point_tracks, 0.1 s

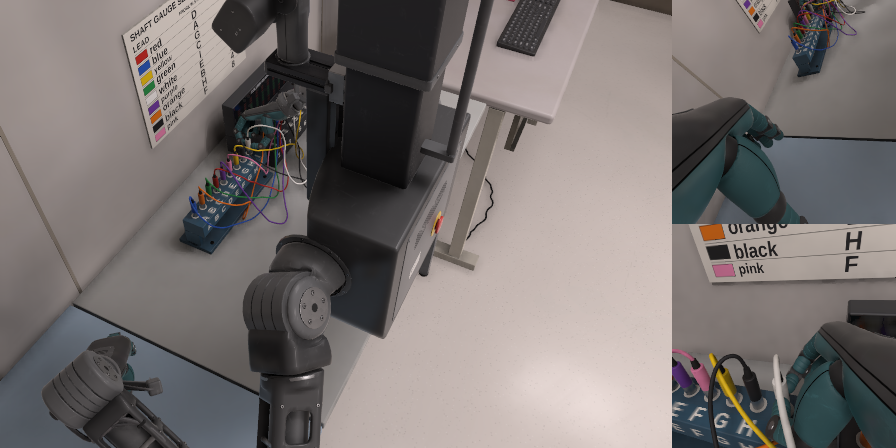R -223 -189 1539, -32 93 20, -90 -36 24, 2, tips 20 34 106, 18 57 108, 6 45 63, -10 43 56. L -334 255 981, -3 65 76, 24 74 -63, 96, tips 15 12 123, 21 -106 124, 4 -106 125, -13 -107 122. Base. Camera 1148, 3 -65 -76
0: (260.8, 102.2, 1.515)
1: (250.8, 149.5, 1.536)
2: (243.2, 146.6, 1.542)
3: (0.020, 0.034, 0.106)
4: (0.018, 0.057, 0.108)
5: (0.006, 0.045, 0.063)
6: (-0.010, 0.043, 0.056)
10: (109.1, 343.9, 0.890)
11: (128.8, 415.2, 0.944)
12: (126.8, 350.2, 1.017)
13: (0.015, 0.012, 0.123)
14: (0.021, -0.106, 0.124)
15: (0.004, -0.106, 0.125)
16: (-0.013, -0.107, 0.122)
base: (0.000, 0.000, 0.000)

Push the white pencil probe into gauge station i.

0: (260.6, 105.1, 1.520)
1: (251.7, 152.6, 1.540)
2: (242.5, 149.2, 1.547)
3: (0.018, 0.029, 0.106)
4: (0.017, 0.065, 0.108)
5: (0.006, 0.043, 0.069)
6: (-0.010, 0.040, 0.064)
10: (108.7, 344.0, 0.889)
11: (128.5, 415.4, 0.943)
12: (126.5, 350.4, 1.017)
base: (0.000, 0.000, 0.001)
